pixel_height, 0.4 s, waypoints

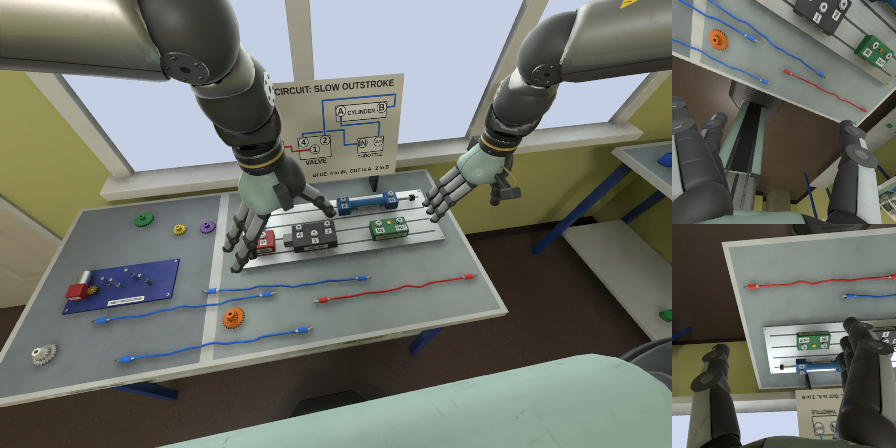R 276 431 393, 0 100 0, -98 0 -18, 126, tips 0 -75 145, 23 74 147, 0 74 147, -23 74 147. L -76 367 275, 12 99 -2, 85 -9 52, 126, tips 0 76 145, 23 -102 129, 0 -74 147, -23 -102 129. Base. Camera 700, 0 79 62, 100 0 0

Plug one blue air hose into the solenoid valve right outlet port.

R463203269 L317233308489452486500t500500500i500500500r500500500 B501500500
